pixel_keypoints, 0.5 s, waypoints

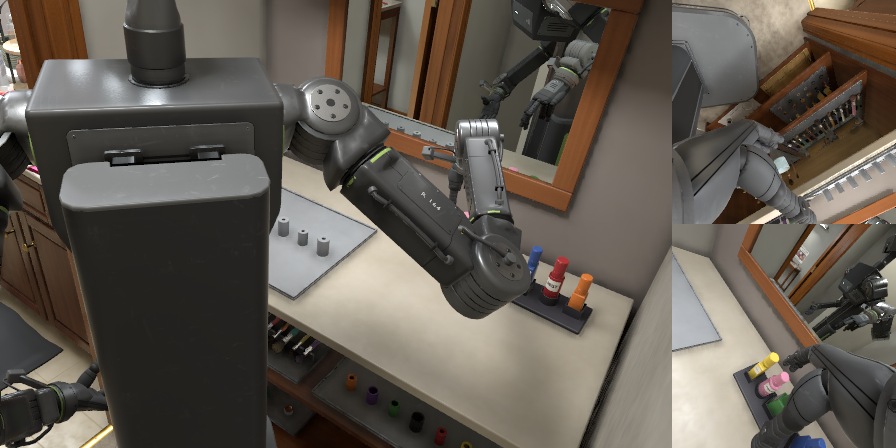R 239 -55 1136, -8 82 56, 25 -53 81, 81, tips 13 -11 103, 20 89 104, 5 90 105, -8 34 55, -18 32 49. L -390 254 1016, 54 -61 58, -15 -75 -65, 81, tips 13 10 103, 18 -89 104, 3 -90 105, -11 -90 102, -24 -88 86. Base. Camera 1621, 8 -83 -56

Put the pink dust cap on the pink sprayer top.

R627381500613479499616443500t500500500i500499500m500500500r500500500l500501501 L234785500i500500500 B500500500
